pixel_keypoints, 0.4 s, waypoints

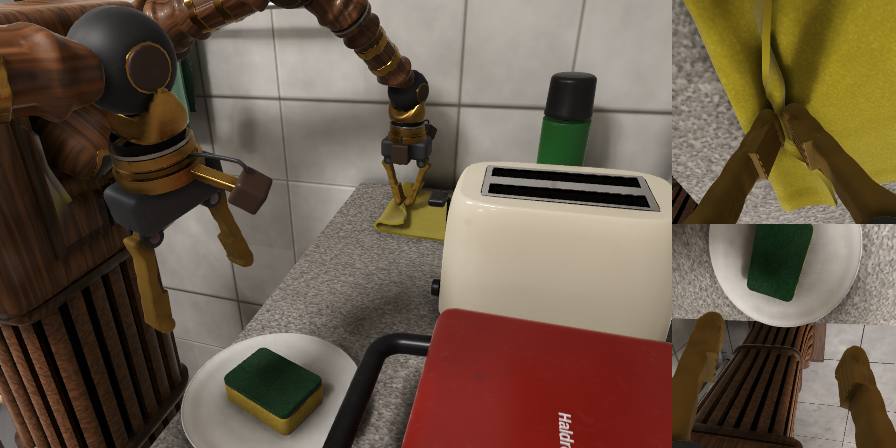R -128 55 469, 10 80 59, -59 52 -62, 85. L 136 -51 976, 4 89 45, 91 15 -38, 2. Camera 430, -5 -89 -45

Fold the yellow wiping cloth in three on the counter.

R326421500 L569372500576462498559459502
